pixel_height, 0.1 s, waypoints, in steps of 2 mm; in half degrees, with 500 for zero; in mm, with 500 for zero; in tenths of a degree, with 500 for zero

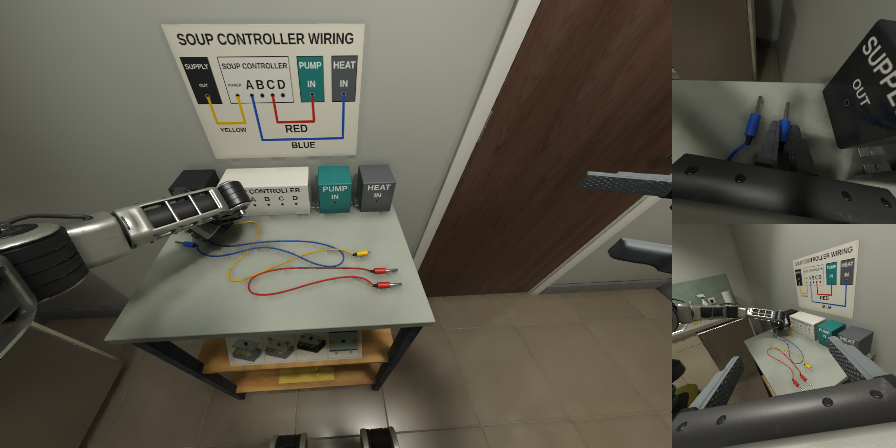R 299 160 183, -89 14 43, 43 -3 90, 110. L -377 449 425, -71 69 15, 20 0 98, 13. Base. Camera 1306, 0 70 71, 100 0 0

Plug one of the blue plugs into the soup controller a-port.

R610210573 L197229434500500500487 B500500500
